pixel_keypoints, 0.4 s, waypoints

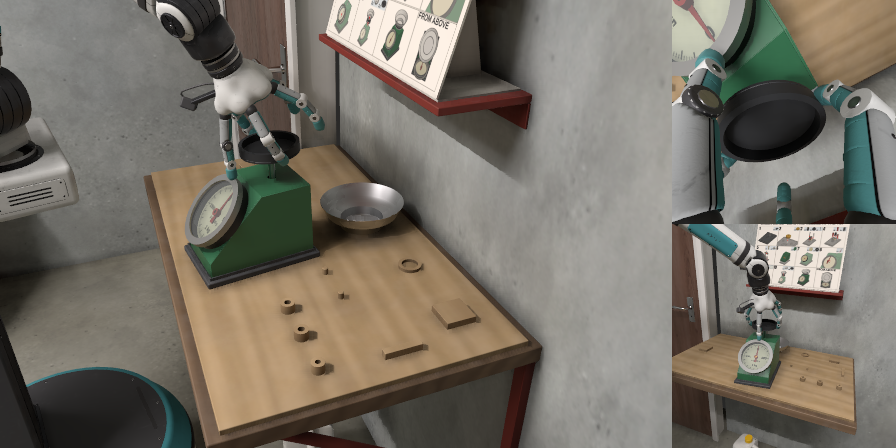R -102 -145 1020, 43 64 63, 76 -63 12, 154, tips 0 -95 145, 56 -18 149, 47 64 147, -47 65 147, -57 -18 149. Base. Camera 604, -1 -87 -50

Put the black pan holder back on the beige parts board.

R399290498401418502475322496t500501500i484504498m500500500r500500500l516504499 B500500500
